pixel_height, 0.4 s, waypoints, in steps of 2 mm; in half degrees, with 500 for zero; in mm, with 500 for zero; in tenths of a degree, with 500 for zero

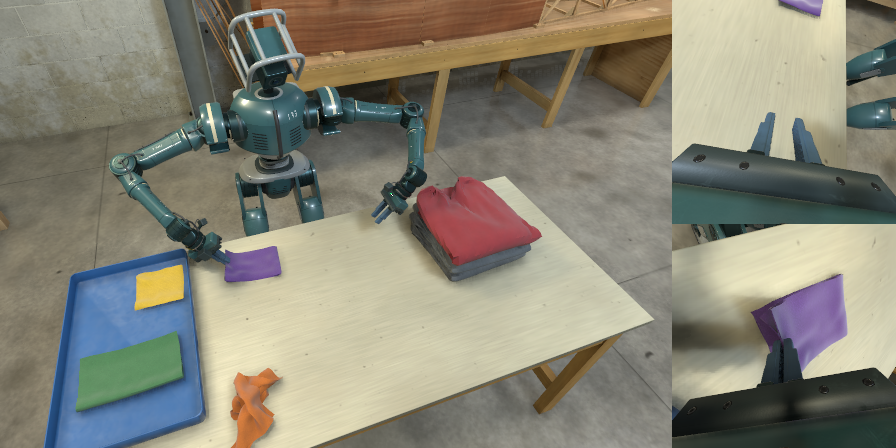R -391 1099 936, 55 83 10, 82 -56 14, 3. L 152 1032 1087, -61 77 -20, -30 0 95, 26. Base. Camera 1938, 0 70 71, 100 0 0

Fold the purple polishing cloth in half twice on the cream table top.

R224262412501500492497
